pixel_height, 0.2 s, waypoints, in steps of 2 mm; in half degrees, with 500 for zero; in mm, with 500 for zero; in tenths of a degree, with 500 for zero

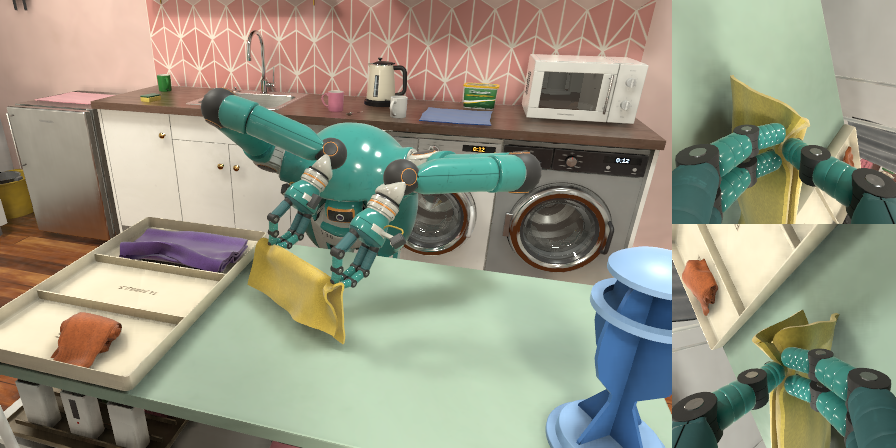R -129 480 976, -52 73 -45, 54 69 48, 0, tips 0 -8 144, 12 6 145, -12 8 145. L 9 479 815, -52 72 -45, -55 -69 -47, 0, tips 0 7 143, 12 -7 145, -12 -9 146. Base. Camera 1408, 0 41 91, 100 -1 0

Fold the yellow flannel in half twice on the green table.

R281243460t500521487i500485492m500484491 L346281460500500500500t500481490i500515493m500517492 B500500500
